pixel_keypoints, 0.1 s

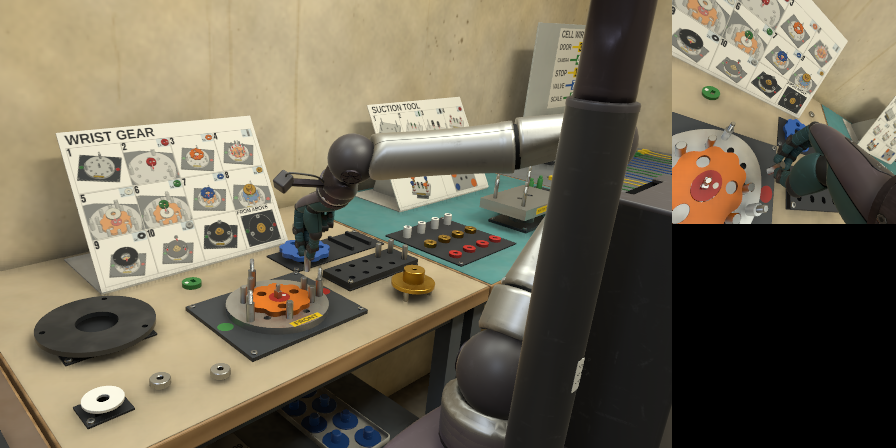R -50 49 1043, -7 92 39, -42 -38 82, 2, tips 15 38 124, 24 56 125, 6 54 125, -10 43 56, -22 42 51. Base. Camera 1338, 5 -94 -34

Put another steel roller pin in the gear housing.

R457456483456553485452547482t501510497i499494498m500496498r500500500l501499501 B500500500
